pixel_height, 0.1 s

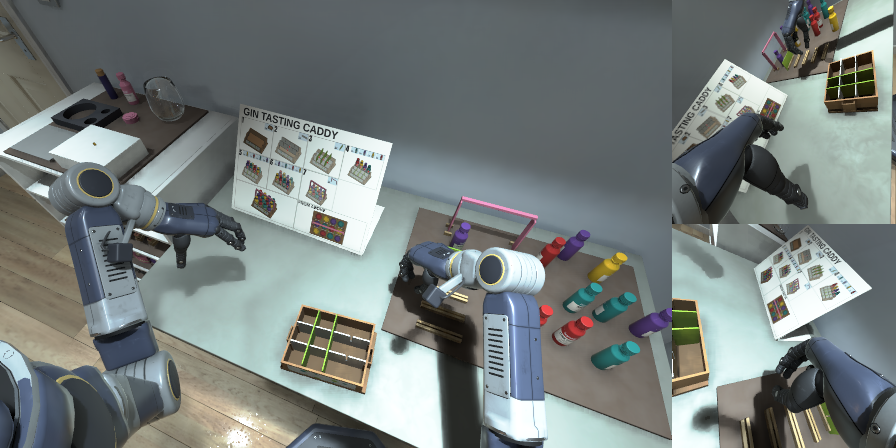R 165 595 325, -8 100 0, -46 -4 89, 17, tips 15 31 124, 23 63 125, 6 63 125, -10 40 66, -21 39 59. L -249 527 352, 0 100 0, -92 0 -39, 96, tips 15 12 123, 21 -106 124, 4 -106 125, -13 -107 122, -28 -104 102. Base. Camera 710, 0 78 63, 100 0 0

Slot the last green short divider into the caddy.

R426273115500519498501t500500500i500500500m500500500r500500500l500500500 L211253183 B500500500
